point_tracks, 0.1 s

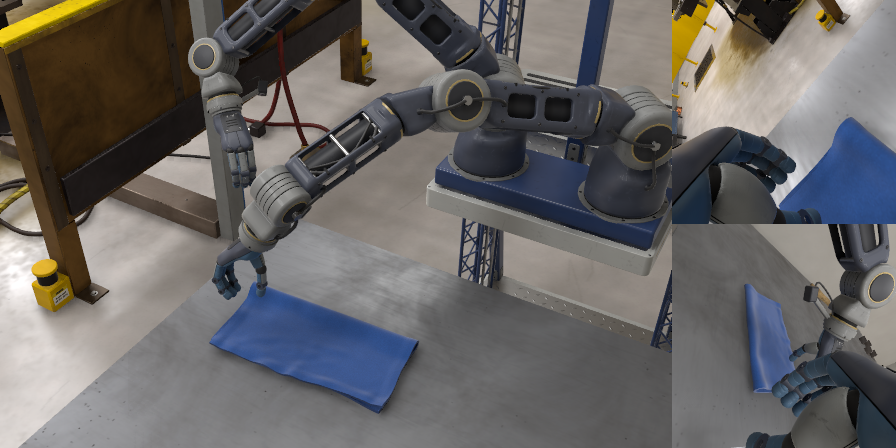R -167 -91 1502, 5 85 53, 33 49 -81, 35, tips 13 15 104, 17 63 106, 4 64 105, -11 64 102. L -150 110 1386, 14 88 44, 91 7 -41, 35, tips 12 -16 104, 18 -63 105, 4 -63 105, -10 -64 102. Camera 1779, -2 -80 -60
0: (237.1, 114.0, 1.439)
1: (241.1, 167.3, 1.525)
2: (248.2, 180.4, 1.480)
3: (0.013, 0.015, 0.104)
4: (0.017, 0.063, 0.106)
5: (0.004, 0.064, 0.105)
6: (-0.011, 0.064, 0.102)
10: (232.9, 225.4, 1.332)
11: (260.6, 289.3, 1.374)
12: (232.7, 286.2, 1.397)
13: (0.012, -0.016, 0.104)
14: (0.018, -0.063, 0.105)
15: (0.004, -0.063, 0.105)
16: (-0.010, -0.064, 0.102)

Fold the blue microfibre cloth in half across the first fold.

0: (237.6, 112.1, 1.443)
1: (241.3, 165.5, 1.528)
2: (249.0, 178.4, 1.483)
3: (0.013, 0.016, 0.104)
5: (0.004, 0.063, 0.105)
6: (-0.011, 0.063, 0.102)
10: (226.9, 224.7, 1.338)
11: (253.4, 289.4, 1.378)
12: (226.4, 285.2, 1.403)
13: (0.012, -0.016, 0.105)
16: (-0.010, -0.063, 0.102)
